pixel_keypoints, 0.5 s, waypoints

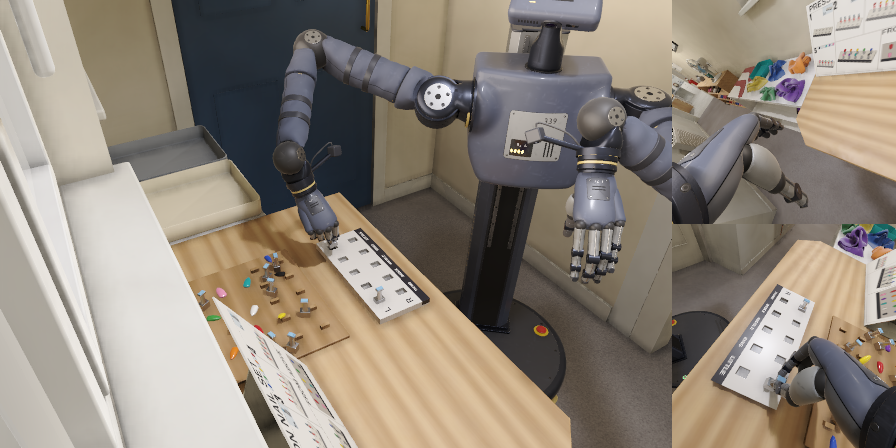R -13 25 1323, 14 54 83, 47 70 -54, 0, tips 15 37 124, 16 57 125, 7 45 63, -10 42 56, -22 42 51. L 401 47 929, 2 80 59, 18 -59 79, 96, tips 15 12 123, 21 -106 124, 4 -106 125, -13 -107 122, -28 -104 102. Base. Camera 873, -2 -80 -59

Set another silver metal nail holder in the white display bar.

R483474501490512501495523498t501510497i502491496m500500500r500500500l501499501 L753452499
